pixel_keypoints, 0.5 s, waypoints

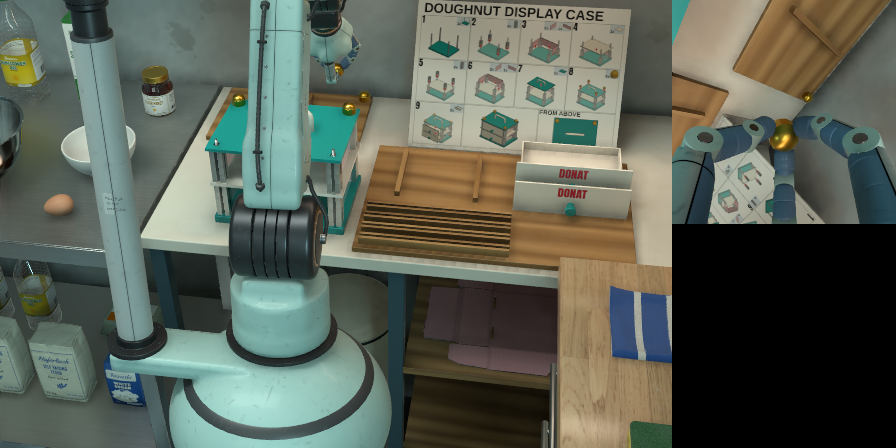R -1 -305 1827, 11 37 92, 6 -93 37, 19, tips 0 -17 146, 15 9 146, -16 10 146. Base. Camera 1088, -3 -79 -61

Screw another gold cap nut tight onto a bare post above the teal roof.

R498206471505278469501263468t500511495i486492492m515491492 B500500500
